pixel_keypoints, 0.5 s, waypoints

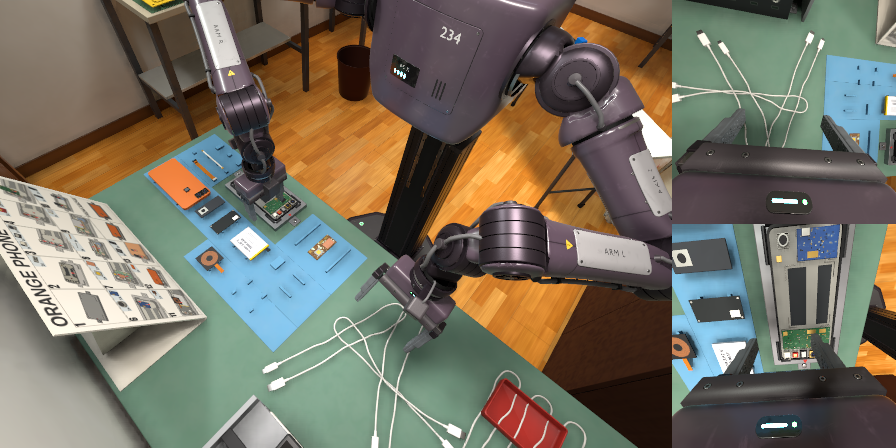R -172 -46 840, -6 55 83, 67 -59 44, 76. L 89 170 607, -43 64 63, -69 -69 23, 110. Base. Camera 719, 6 -55 -83

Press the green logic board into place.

R421429502412494501441461501 L588588500 B500500500
